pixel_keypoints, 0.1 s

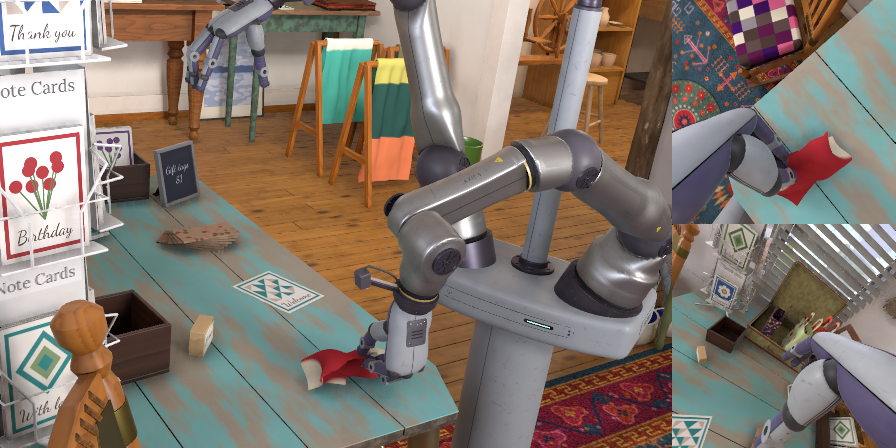R -183 -251 1536, -11 92 37, -85 11 -51, 106, tips 16 -12 136, 28 115 137, 6 116 138, -18 116 134. L 47 210 1355, -46 30 84, -24 -95 21, 0, tips 16 -36 137, 22 -52 137, 5 -54 138, -12 -53 134. Camera 748, 11 -92 -38

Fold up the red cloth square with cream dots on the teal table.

L573694497531707497534722497t501484495i499508497m500503498r499499500
